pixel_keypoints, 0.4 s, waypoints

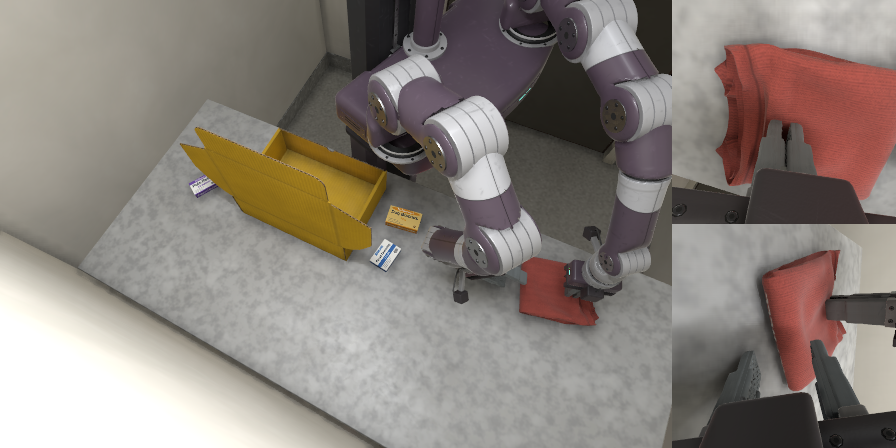R 406 127 1012, 83 38 40, 50 -22 -84, 48. L 540 151 994, 8 41 91, -97 -18 16, 6. Base. Camera 1047, -8 -41 -91

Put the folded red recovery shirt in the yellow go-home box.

R640555504665584503689579504 L756575507725596507740600505 B500500501
